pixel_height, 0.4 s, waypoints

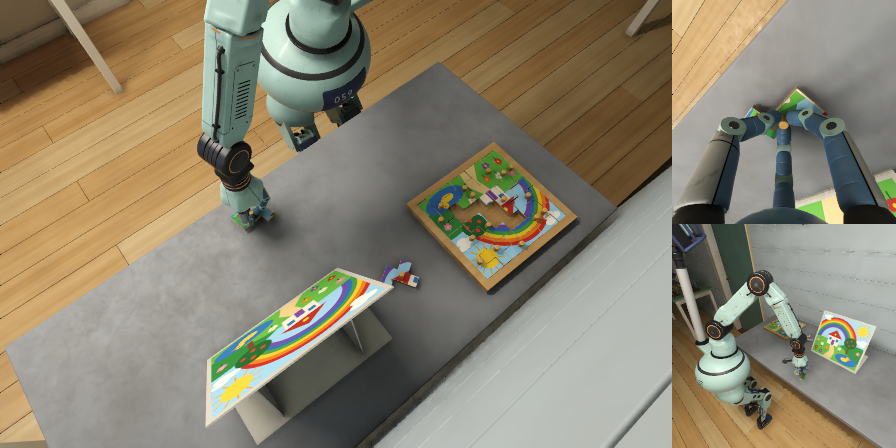R -216 901 450, 0 100 -1, 85 0 -52, 8, tips 0 -12 147, 11 6 147, -10 6 147. Base. Camera 932, -2 91 42, 100 2 0

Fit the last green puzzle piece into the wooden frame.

R250205067500500500492t500504498i494497497m505497497 B500500500
